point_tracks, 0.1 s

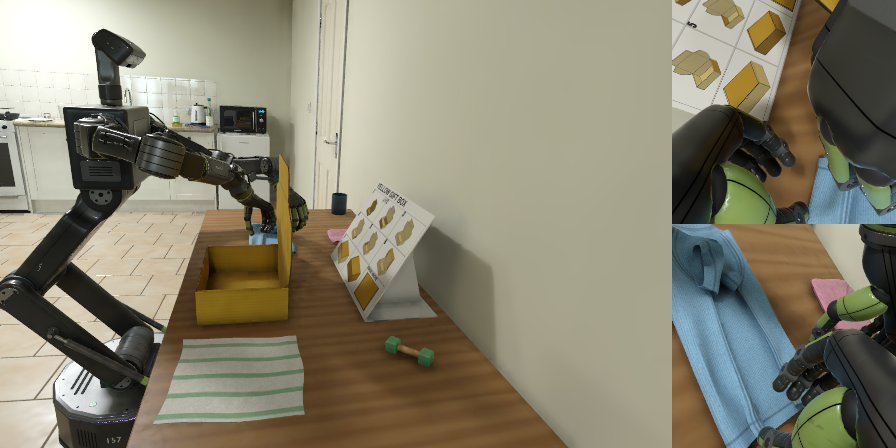R -258 20 1346, -3 95 31, 65 -22 72, 32, tips 15 23 124, 21 70 125, 4 70 125, -12 71 122, -28 72 109. L -158 8 1395, -2 96 28, -74 -20 64, 31, tips 15 -24 124, 21 -70 126, 4 -70 125, -12 -70 122, -28 -72 109. Base. Camera 511, 5 -95 -29
0: (255.8, 193.7, 1.309)
1: (250.6, 230.9, 1.327)
2: (263.1, 227.3, 1.365)
3: (0.015, 0.023, 0.124)
4: (0.021, 0.070, 0.125)
5: (0.004, 0.070, 0.125)
6: (-0.012, 0.071, 0.122)
7: (-0.028, 0.072, 0.109)
10: (288.3, 191.1, 1.360)
11: (284.0, 223.9, 1.411)
12: (293.9, 227.1, 1.378)
13: (0.015, -0.024, 0.124)
14: (0.021, -0.070, 0.126)
15: (0.004, -0.070, 0.125)
16: (-0.012, -0.070, 0.122)
17: (-0.028, -0.072, 0.109)
base: (0.000, 0.000, 0.000)

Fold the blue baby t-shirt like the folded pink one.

0: (254.5, 192.9, 1.308)
1: (248.9, 230.2, 1.324)
2: (260.6, 226.7, 1.364)
4: (0.021, 0.070, 0.126)
10: (288.9, 192.6, 1.335)
11: (284.1, 225.5, 1.388)
12: (292.8, 229.4, 1.352)
17: (-0.027, -0.072, 0.109)
